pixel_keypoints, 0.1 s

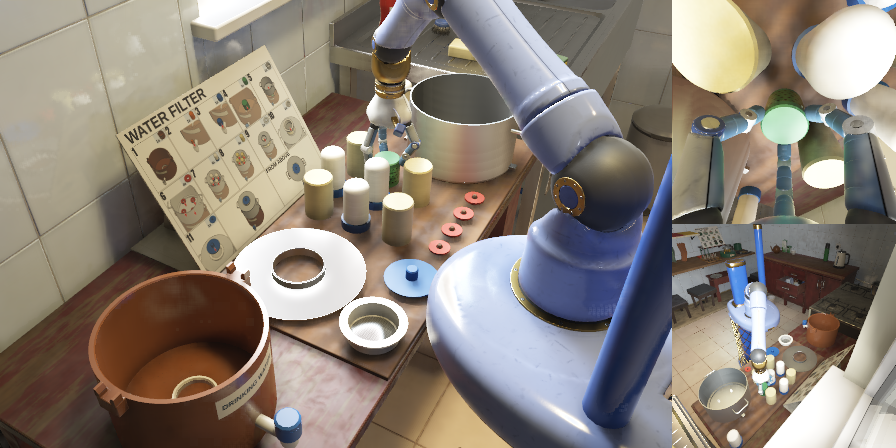R 108 -141 1362, 2 78 62, -93 -21 29, 50, tips 0 -33 147, 30 18 146, -27 16 146. Base. Camera 805, -1 -79 -62

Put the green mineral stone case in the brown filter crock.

R552318496563398498537391494t500514496i483489494m516491494 B500500500
